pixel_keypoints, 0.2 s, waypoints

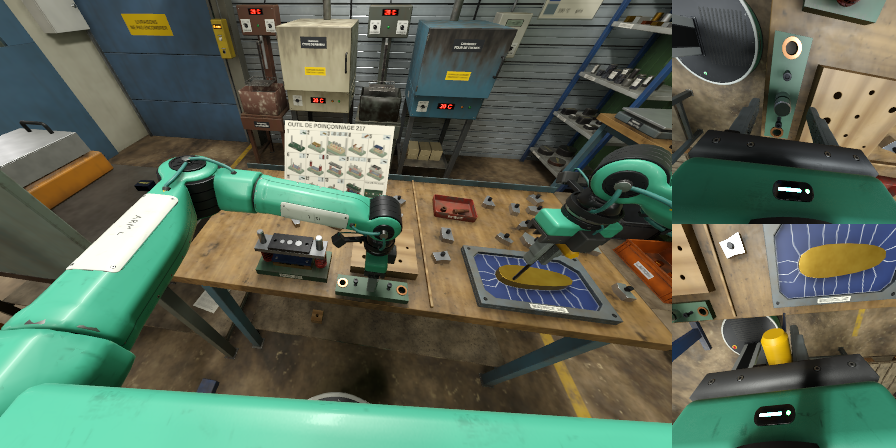R 430 72 478, -1 70 72, 100 4 -3, 19. L 95 134 598, 0 70 71, 16 -70 69, 70. Base. Head 3 46. Camera 609, 0 -70 -72

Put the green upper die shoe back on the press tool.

R743489500692548500706549500 L541543537536562530535605534 B500500500 E500500
